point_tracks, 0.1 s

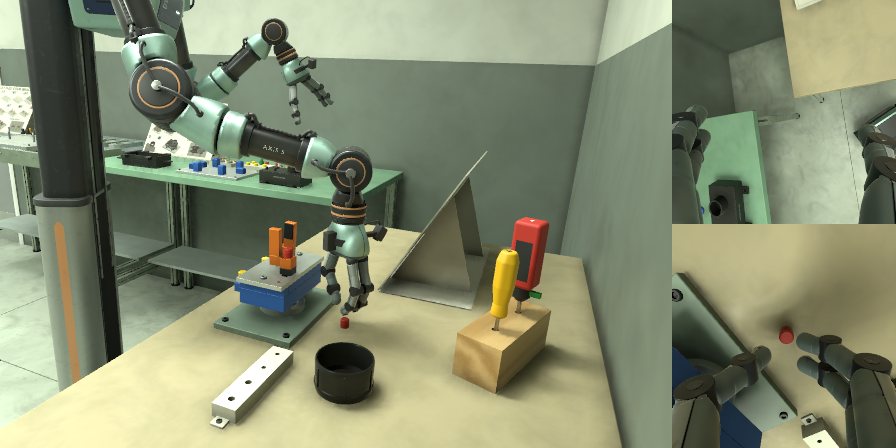R 13 135 851, -5 96 28, 61 25 -75, 22, tips 0 -20 145, 12 19 146, -12 19 147. L -68 -333 1412, 43 85 31, -55 51 -66, 126, tips 0 76 145, 12 -74 147, -12 -74 147. Base. Camera 418, 5 -96 -28
0: (346.1, 234.9, 0.817)
1: (335.1, 295.5, 0.866)
2: (349.7, 304.3, 0.835)
3: (0.000, -0.020, 0.145)
4: (0.012, 0.019, 0.146)
5: (-0.012, 0.019, 0.147)
10: (292.9, 70.0, 1.375)
11: (296.6, 118.2, 1.363)
12: (325.5, 100.3, 1.460)
13: (0.000, 0.076, 0.145)
14: (0.012, -0.074, 0.147)
15: (-0.012, -0.074, 0.147)
base: (0.000, 0.000, 0.000)

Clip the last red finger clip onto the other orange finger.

0: (347.4, 241.9, 0.823)
1: (336.2, 301.6, 0.872)
2: (350.9, 310.7, 0.841)
3: (0.000, -0.019, 0.145)
4: (0.012, 0.019, 0.147)
10: (293.2, 70.1, 1.375)
11: (296.8, 118.4, 1.364)
12: (325.8, 100.4, 1.460)
13: (0.000, 0.075, 0.145)
